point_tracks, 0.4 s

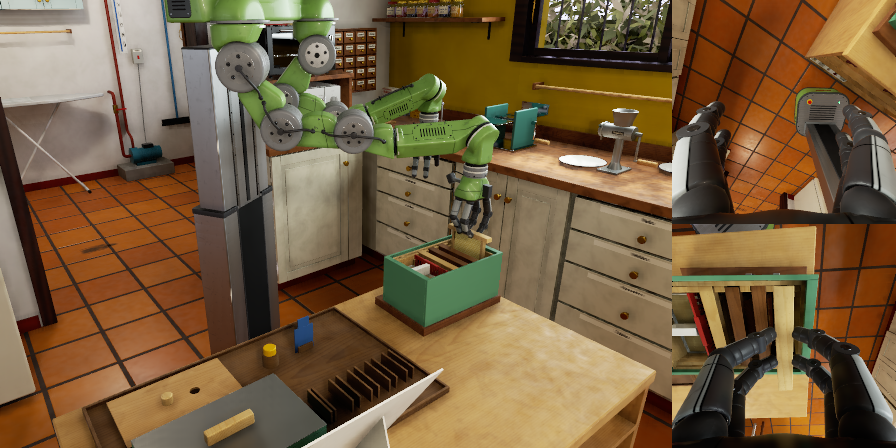R 351 15 1352, 1 93 38, 82 -22 53, 15, tips 19 -15 146, 18 16 147, -18 16 146, -18 -15 145. L 295 -185 1687, 1 93 38, -40 35 -85, 126, tips 18 74 147, 18 -74 147, -18 -74 147, -18 74 147. Base. Camera 725, -1 -93 -38
0: (472.7, 185.3, 1.307)
1: (463.8, 230.3, 1.343)
2: (472.8, 227.3, 1.361)
3: (0.019, -0.015, 0.146)
4: (0.018, 0.016, 0.147)
5: (-0.018, 0.016, 0.146)
6: (-0.018, -0.015, 0.145)
10: (427.0, 130.4, 1.641)
11: (419.1, 172.7, 1.625)
12: (430.5, 161.2, 1.748)
13: (0.018, 0.074, 0.147)
14: (0.018, -0.074, 0.147)
15: (-0.018, -0.074, 0.147)
16: (-0.018, 0.074, 0.147)
base: (0.000, 0.000, 0.000)

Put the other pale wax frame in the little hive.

0: (471.4, 196.0, 1.318)
1: (464.7, 239.8, 1.357)
2: (469.9, 238.0, 1.368)
3: (0.019, -0.004, 0.142)
4: (0.018, 0.001, 0.141)
5: (-0.018, 0.003, 0.141)
6: (-0.018, -0.003, 0.140)
